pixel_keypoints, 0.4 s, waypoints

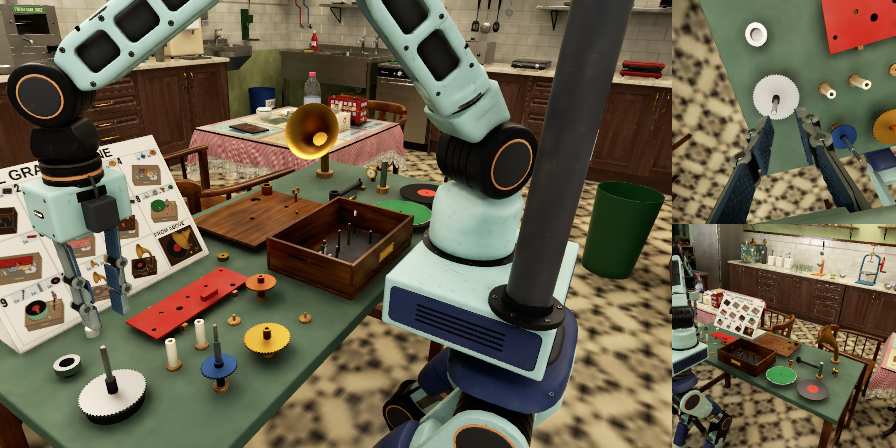R -311 110 608, -3 90 43, 53 -35 77, 30. Base. Camera 530, 3 -91 -42

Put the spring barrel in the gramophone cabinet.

R250578533250704530283674529 B500500500
